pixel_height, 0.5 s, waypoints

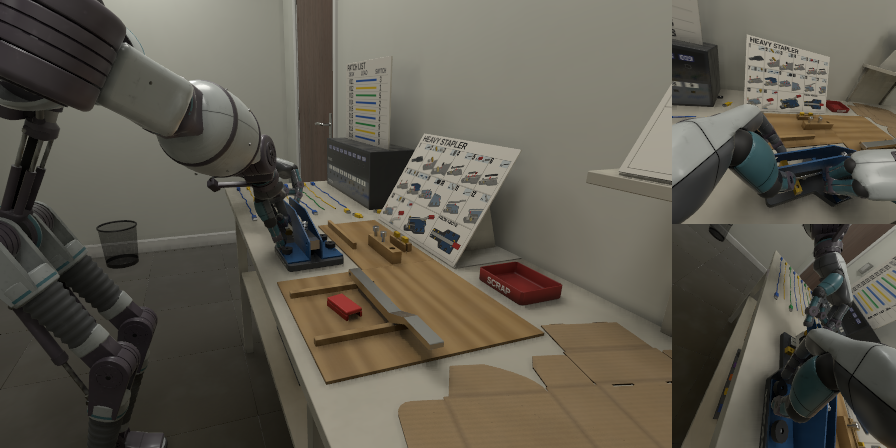R -136 341 984, 26 97 0, 0 0 100, 19, tips 21 31 153, 23 85 155, 8 55 94. L -138 282 1132, 21 71 -67, -95 0 -30, 17, tips 21 -32 153, 23 -84 154, 9 -55 93. Camera 385, 0 30 96, 100 0 0

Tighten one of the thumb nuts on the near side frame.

R280237042500463500499t500500499i500500500m500499500 L286199103500500500501t500500500i500500500m500500500
